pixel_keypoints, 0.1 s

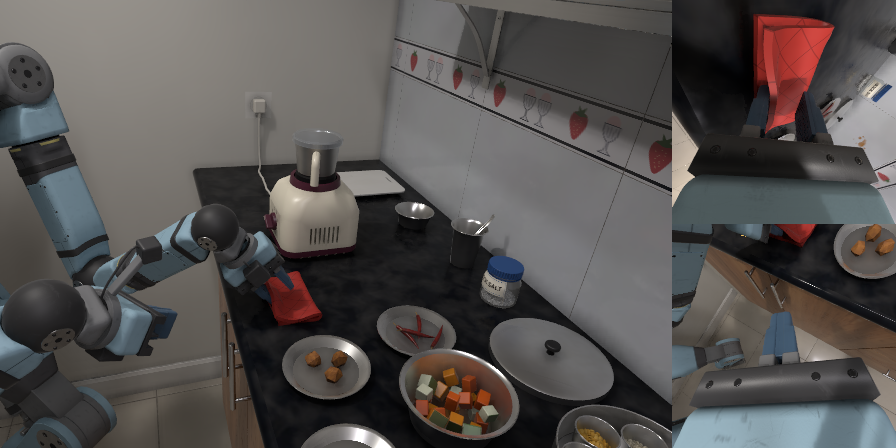R -239 136 672, 40 23 89, 83 31 -46, 0. L -109 116 899, 51 64 57, 78 -63 0, 32. Camera 558, 8 -89 -46

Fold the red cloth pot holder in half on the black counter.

R253639500 L398533498
